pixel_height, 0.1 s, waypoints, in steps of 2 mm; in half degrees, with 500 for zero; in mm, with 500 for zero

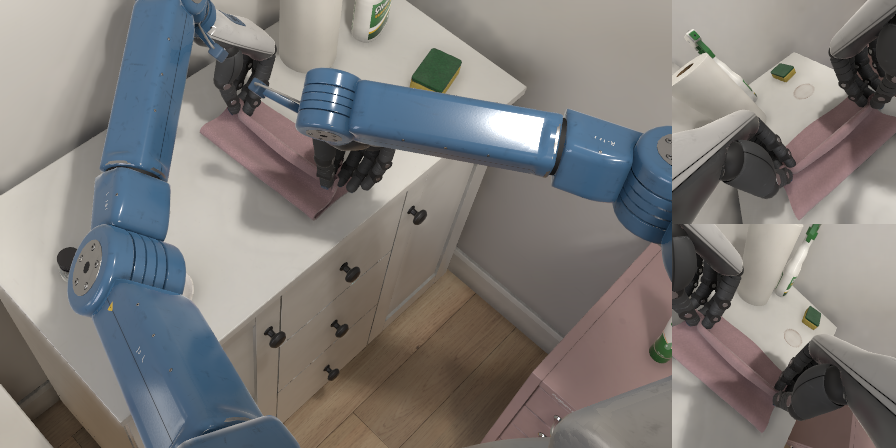R 72 1050 772, -12 98 -13, 54 17 83, 0, tips 21 56 177, 28 78 178, 5 75 177, -18 70 173, -39 73 155. L -84 1052 914, -7 98 -19, -76 -17 -62, 0, tips 17 -58 175, 32 -74 179, 5 -78 178, -18 -70 173, -39 -73 155. Camera 1908, 6 84 54, 100 -8 0

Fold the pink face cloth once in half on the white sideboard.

R331174424501499499500t504539482i500479491m501490496r500500500l500500500 L241105423501500500500t509465484i496522490m501511495r500500500l500499500
